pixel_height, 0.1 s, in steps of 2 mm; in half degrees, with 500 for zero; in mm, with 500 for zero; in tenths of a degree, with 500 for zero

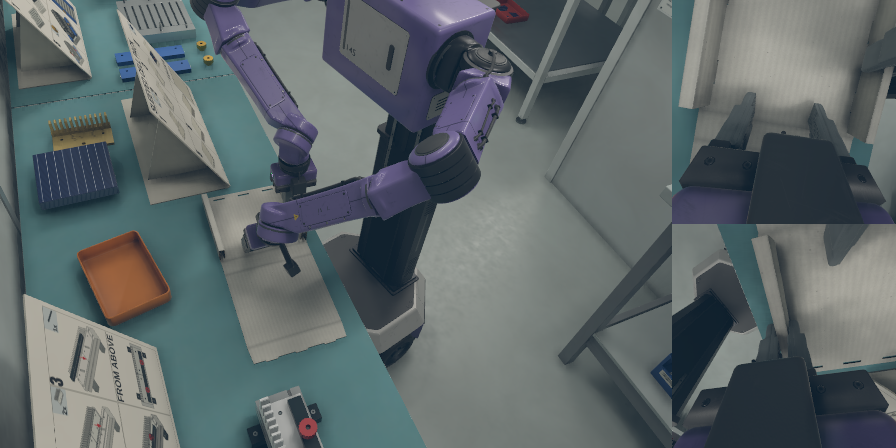R -15 941 876, -1 100 -1, -93 -1 -36, 14. L -75 951 767, -20 86 46, 92 0 40, 66. Base. Camera 1820, 7 75 66, 100 -10 0

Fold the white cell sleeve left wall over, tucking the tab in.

R291203440501500499496 L261243431499500500501 B500500500
